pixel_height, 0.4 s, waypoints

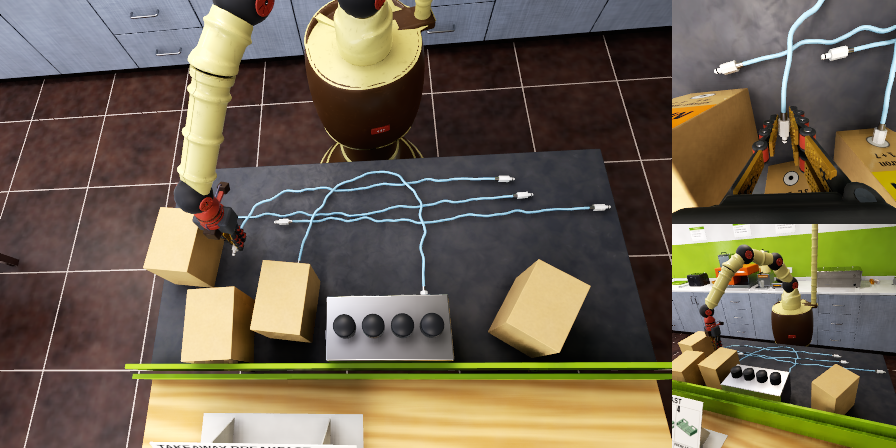R -397 1064 381, 0 100 -3, 99 -1 -17, 17. Base. Camera 1148, -10 93 36, 99 11 0

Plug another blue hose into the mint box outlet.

R229269062498477500483 B500500500
